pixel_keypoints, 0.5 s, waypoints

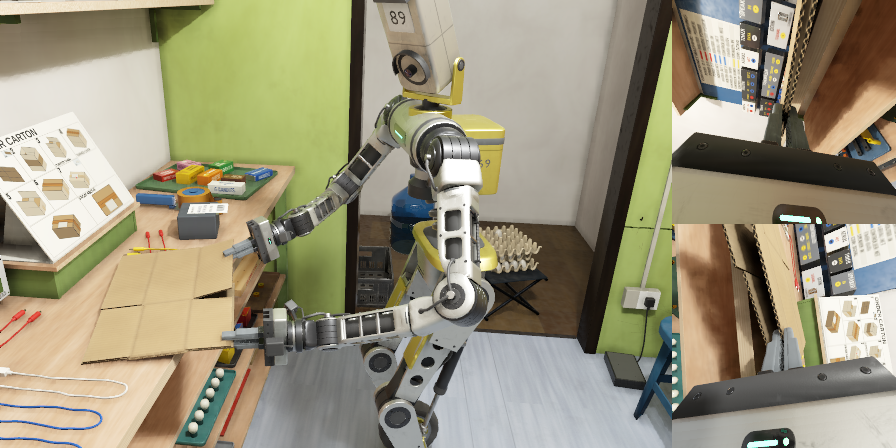R -273 79 1422, -86 39 -34, -24 -88 -41, 3. L -221 237 1144, -99 3 -12, -2 92 39, 7. Base. Camera 675, 1 -92 -38

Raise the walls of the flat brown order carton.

R435516499393548498391541501 L459667503401686506400657500 B500500500
